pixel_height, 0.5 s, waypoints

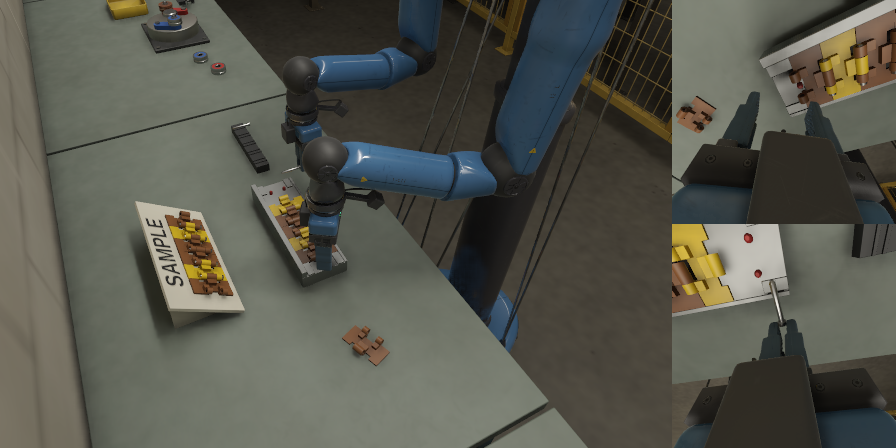R -70 724 909, -1 100 1, -45 -1 89, 9. L -15 720 634, 0 100 0, 13 0 99, 58. Base. Camera 797, 0 71 70, 100 0 0

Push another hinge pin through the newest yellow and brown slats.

R326191054499500500491 L350285076499443500500 B500500500
